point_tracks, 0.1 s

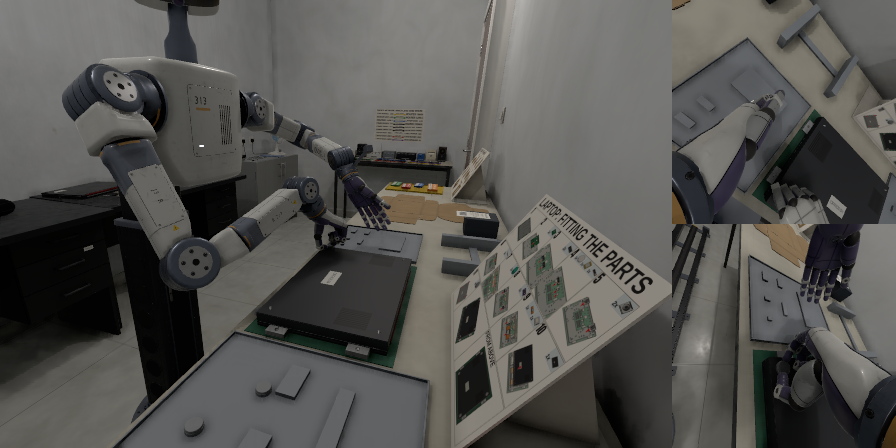R -20 74 962, 0 95 31, 76 -20 62, 9, tips 15 31 108, 19 63 108, 6 45 70, -9 41 62, -21 41 56. L 98 -30 1003, 0 74 -67, -68 -49 -54, 30, tips 56 -104 74, 27 -143 97, 4 -154 102, -18 -145 97, -40 -123 85. Base. Camera 380, 3 -95 -30
0: (328.2, 209.1, 0.925)
1: (324.6, 249.4, 0.954)
2: (332.0, 247.0, 0.971)
3: (0.015, 0.031, 0.108)
4: (0.019, 0.063, 0.108)
5: (0.006, 0.045, 0.070)
6: (-0.009, 0.041, 0.062)
7: (-0.021, 0.041, 0.056)
10: (364.4, 187.3, 1.083)
11: (361.6, 209.2, 0.989)
12: (371.7, 217.4, 1.016)
13: (0.056, -0.104, 0.074)
14: (0.027, -0.143, 0.097)
15: (0.004, -0.154, 0.102)
16: (-0.018, -0.145, 0.097)
17: (-0.040, -0.123, 0.085)
base: (0.000, 0.000, 0.000)

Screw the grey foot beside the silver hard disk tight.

0: (328.4, 209.3, 0.927)
1: (325.0, 249.5, 0.956)
2: (332.0, 247.2, 0.973)
3: (0.019, 0.029, 0.107)
4: (0.018, 0.063, 0.108)
10: (364.6, 187.4, 1.084)
11: (361.7, 209.3, 0.990)
12: (371.9, 217.4, 1.017)
13: (0.057, -0.104, 0.074)
15: (0.004, -0.153, 0.103)
16: (-0.018, -0.145, 0.098)
17: (-0.040, -0.122, 0.085)
